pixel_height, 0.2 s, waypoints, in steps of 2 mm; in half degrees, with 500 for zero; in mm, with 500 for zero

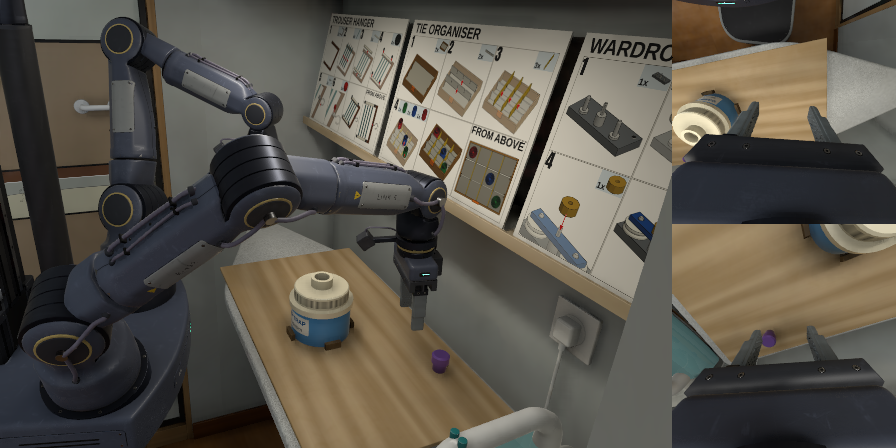R 156 496 780, 5 100 1, -14 0 99, 64. L -140 423 1037, 0 100 0, -14 0 99, 70. Camera 1466, 2 39 92, 100 -4 0

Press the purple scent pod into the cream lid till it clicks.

R435331473500500498500 L263213521
